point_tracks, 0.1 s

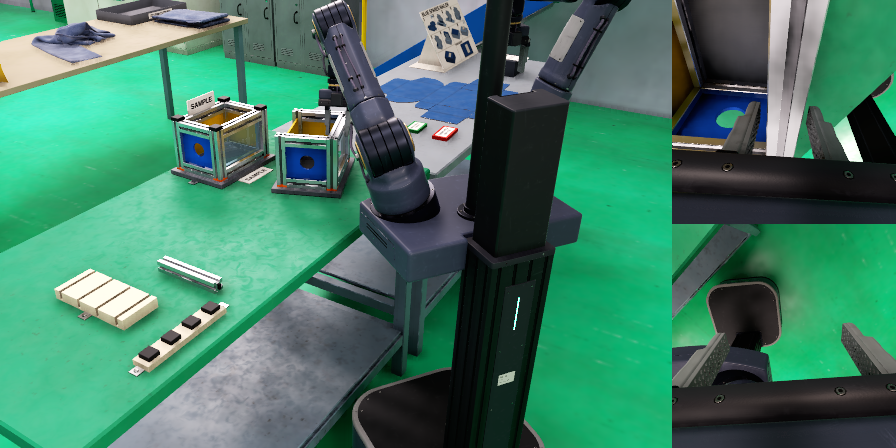R 465 -428 1872, 0 87 48, 92 -19 33, 110. L 4 -271 1973, -4 97 25, 98 8 -15, 45. Base. Camera 888, 0 -87 -49
0: (507.3, 25.3, 1.813)
1: (482.1, 71.7, 1.850)
2: (521.4, 66.6, 1.893)
10: (338.1, 89.0, 1.943)
11: (347.2, 131.3, 1.968)
12: (325.5, 130.0, 1.978)
base: (0.000, 0.000, 0.000)

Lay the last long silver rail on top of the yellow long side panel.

10: (338.0, 83.7, 1.934)
11: (347.1, 126.2, 1.959)
12: (325.3, 124.9, 1.969)
